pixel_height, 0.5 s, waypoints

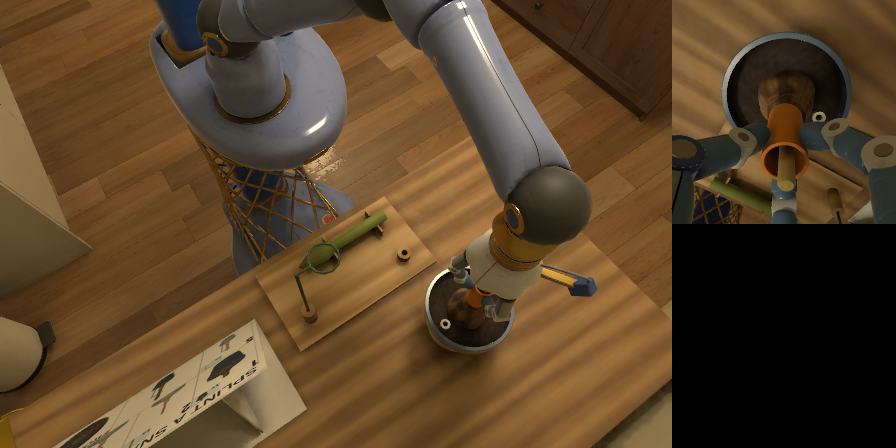R 182 625 196, 2 100 0, -82 2 -58, 23, tips 0 -19 146, 17 10 146, -17 10 146. Base. Camera 843, -5 90 44, 100 5 0

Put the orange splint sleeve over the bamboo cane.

R483287216500500500485t500516493i481488489m520488488
